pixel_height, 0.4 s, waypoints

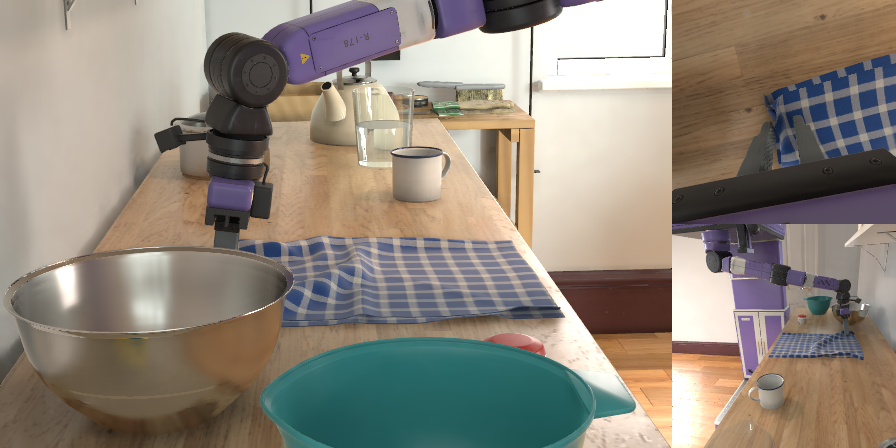R -140 392 1222, -15 99 0, -2 0 100, 26. Camera 424, 0 25 97, 100 2 0

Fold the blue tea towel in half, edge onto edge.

R223283050500500501508
